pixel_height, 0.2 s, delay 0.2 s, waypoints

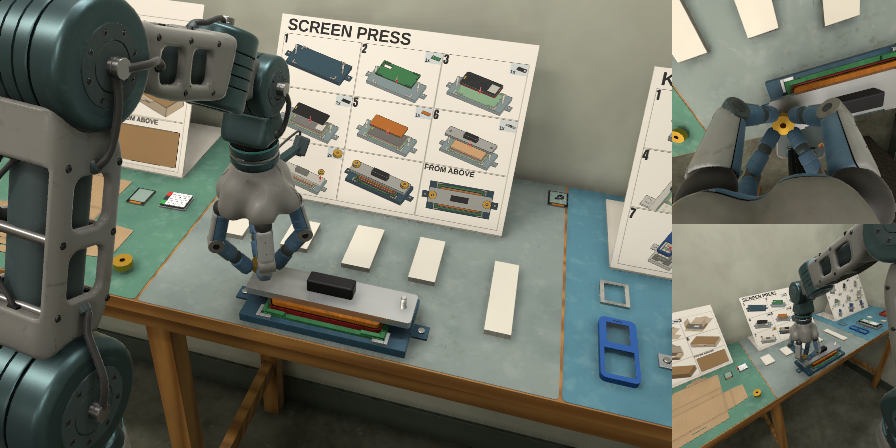R -89 578 683, 0 100 0, 22 0 -98, 23, tips 0 -22 155, 21 0 155, 0 19 155, -21 0 155. Camera 647, 1 60 80, 100 -2 0

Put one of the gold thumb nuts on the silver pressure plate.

R261262067500500500486t500506497i488500494m500488494r512500494
